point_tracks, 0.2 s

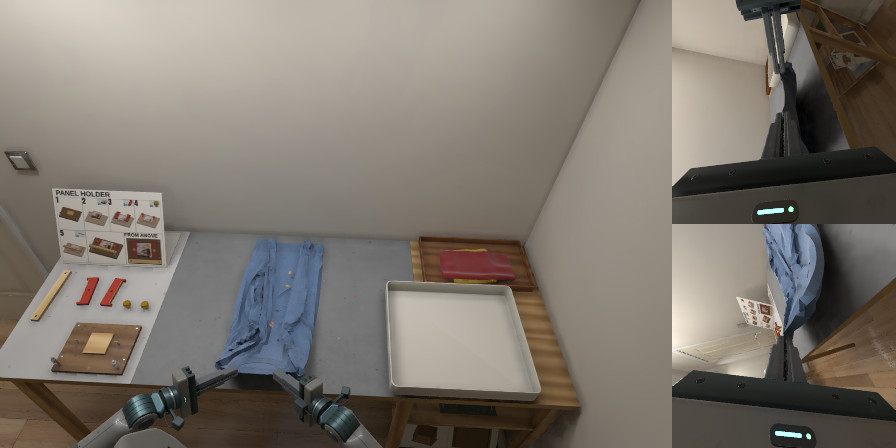R -169 444 1280, -71 -27 65, -3 94 35, 3. L -305 435 1284, 77 -20 60, -4 94 35, 3. Base. Camera 1349, 2 -71 -70
0: (304.7, 395.8, 1.203)
1: (277.3, 371.2, 1.276)
2: (277.4, 377.5, 1.285)
10: (191.9, 388.2, 1.211)
11: (231.7, 374.0, 1.288)
12: (231.3, 367.6, 1.280)
base: (0.000, 0.000, 0.000)

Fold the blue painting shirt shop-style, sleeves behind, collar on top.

0: (305.2, 394.7, 1.202)
1: (277.7, 369.8, 1.275)
2: (277.8, 376.7, 1.284)
10: (191.8, 387.1, 1.210)
11: (231.6, 373.2, 1.287)
12: (231.2, 366.2, 1.278)
